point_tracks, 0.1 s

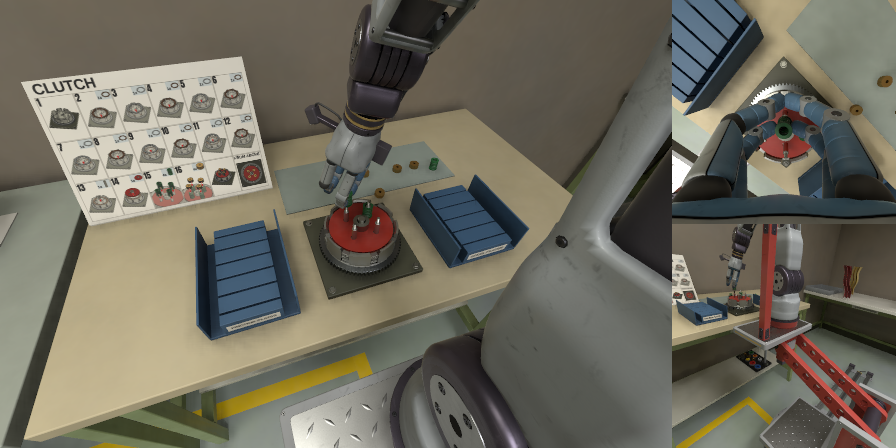R 5 -62 541, -22 55 81, 46 -67 58, 0, tips 18 -4 146, 18 7 146, -18 15 146, -18 -16 146. Base. Head -19 49. Camera 1374, 0 -65 -76
0: (355.6, 138.4, 0.444)
1: (335.4, 192.7, 0.535)
2: (340.3, 186.1, 0.547)
3: (0.018, -0.004, 0.146)
4: (0.018, 0.007, 0.146)
5: (-0.018, 0.015, 0.146)
6: (-0.018, -0.016, 0.146)
base: (0.000, 0.000, 0.000)
head: (-0.331, 0.857)

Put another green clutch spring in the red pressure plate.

0: (355.5, 139.2, 0.446)
1: (335.4, 193.1, 0.537)
2: (340.3, 186.5, 0.549)
3: (0.018, 0.003, 0.142)
4: (0.018, -0.005, 0.141)
5: (-0.018, 0.003, 0.141)
6: (-0.018, -0.004, 0.142)
